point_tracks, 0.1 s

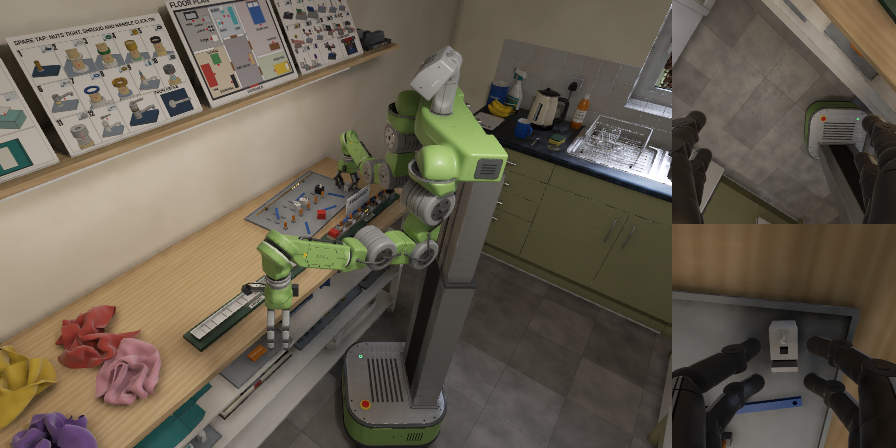R 51 -189 2203, -5 79 60, 91 28 -29, 37, tips 18 -26 147, 18 27 147, -18 25 147, -18 -26 147. L -148 259 1175, -5 80 60, -4 -60 80, 126, tips 18 74 147, 18 -74 147, -18 -74 147, -18 74 147. Base. Camera 2068, 5 -80 -60
0: (346.8, 163.7, 2.130)
1: (340.0, 183.5, 2.211)
2: (350.5, 186.4, 2.195)
3: (0.018, -0.026, 0.147)
4: (0.018, 0.027, 0.147)
5: (-0.018, 0.025, 0.147)
6: (-0.018, -0.026, 0.147)
10: (277.8, 288.9, 1.103)
11: (280.7, 300.6, 1.234)
12: (277.4, 343.7, 1.117)
13: (0.018, 0.074, 0.147)
14: (0.018, -0.074, 0.147)
15: (-0.018, -0.074, 0.147)
16: (-0.018, 0.074, 0.147)
base: (0.000, 0.000, 0.000)

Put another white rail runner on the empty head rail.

0: (346.9, 163.8, 2.130)
1: (340.3, 183.6, 2.211)
2: (350.2, 186.3, 2.195)
3: (0.018, -0.023, 0.147)
4: (0.018, 0.024, 0.147)
5: (-0.018, 0.022, 0.147)
6: (-0.018, -0.023, 0.147)
10: (277.8, 289.0, 1.103)
11: (280.6, 300.6, 1.233)
12: (277.3, 343.8, 1.117)
